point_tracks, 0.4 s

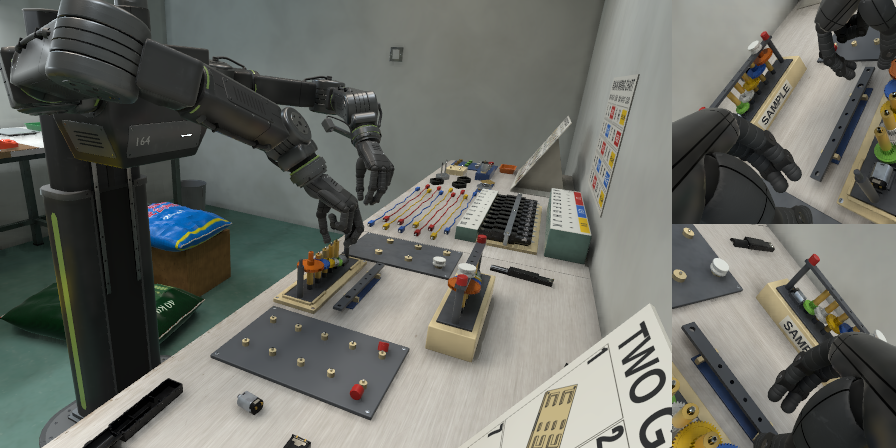R 2 25 774, -5 95 32, 98 11 -15, 23, tips 13 22 105, 20 57 105, 6 58 105, -8 33 55, -18 33 50. L 61 -55 910, -17 95 25, -52 -31 80, 18, tips 13 -24 104, 20 -55 106, 5 -55 105, -8 -34 55, -18 -33 50. Base. Camera 377, 6 -94 -33
0: (340.4, 170.6, 0.735)
1: (324.4, 235.9, 0.777)
2: (348.4, 238.7, 0.771)
3: (0.013, 0.022, 0.105)
4: (0.020, 0.057, 0.105)
5: (0.006, 0.058, 0.105)
6: (-0.008, 0.033, 0.055)
7: (-0.018, 0.033, 0.050)
10: (375.7, 138.9, 0.879)
11: (359.1, 194.2, 0.925)
12: (369.6, 198.9, 0.895)
13: (0.013, -0.024, 0.104)
14: (0.020, -0.055, 0.106)
15: (0.005, -0.055, 0.105)
16: (-0.008, -0.034, 0.055)
17: (-0.018, -0.033, 0.050)
base: (0.000, 0.000, 0.000)

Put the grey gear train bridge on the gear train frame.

0: (361.5, 173.9, 0.737)
1: (344.7, 238.1, 0.782)
2: (368.0, 242.5, 0.768)
5: (0.006, 0.057, 0.105)
10: (375.6, 138.7, 0.879)
11: (359.1, 194.1, 0.925)
12: (369.6, 198.8, 0.895)
